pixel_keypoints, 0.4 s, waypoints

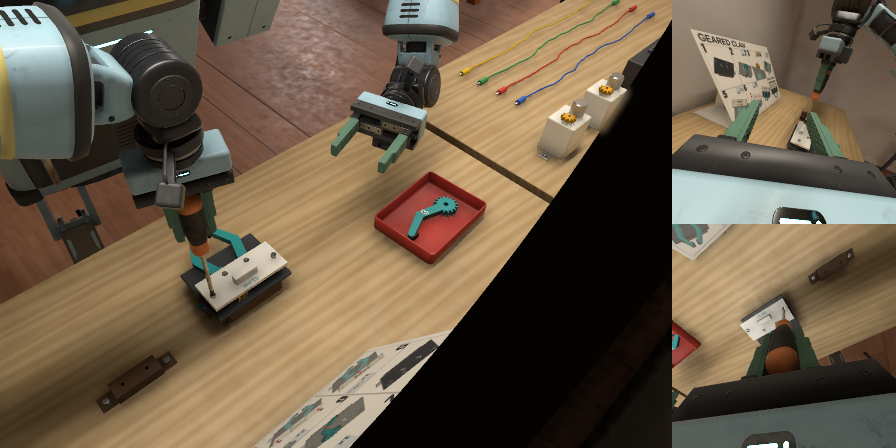R -178 3 651, -2 68 73, -91 29 -29, 29. L 36 -101 757, -48 64 -60, -88 -36 31, 66. Base. Camera 688, 2 -68 -74

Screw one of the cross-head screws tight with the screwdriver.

R337386493365494488350501501 L556333500
